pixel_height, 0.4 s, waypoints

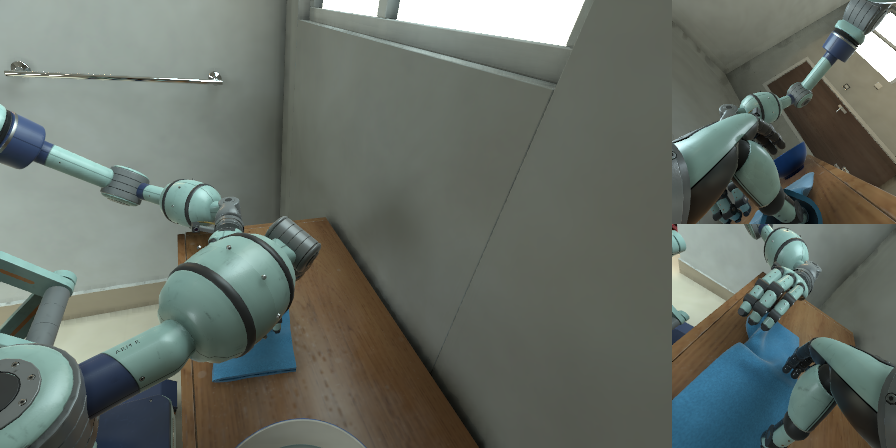R -64 495 461, 4 99 -13, -27 14 95, 79, tips 15 0 124, 21 93 125, 4 94 125, -13 95 121. L -179 489 510, 17 59 -79, -13 80 58, 80, tips 15 1 125, 21 -94 125, 4 -94 125, -13 -94 122. Camera 548, 6 53 84, 99 -11 0

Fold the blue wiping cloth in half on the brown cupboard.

R245341056500500500501t500500500i500500500m500500500 L220286053517499504499t500500500i500500500m500500500r500500500
